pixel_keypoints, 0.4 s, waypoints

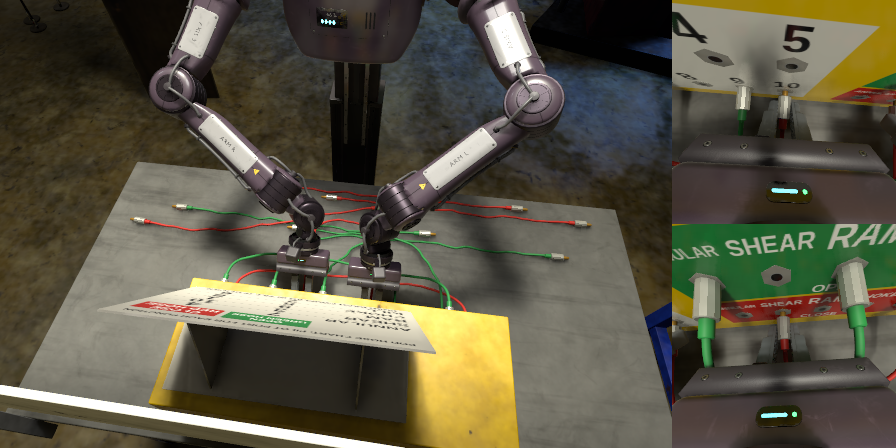R -79 173 950, -8 95 30, -99 -11 8, 16. L 76 195 933, -7 92 39, -99 -11 9, 16. Base. Camera 956, -1 -54 -84

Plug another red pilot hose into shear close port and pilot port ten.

R465551483466627482458625481 L537569485527639482536641484 B499500500
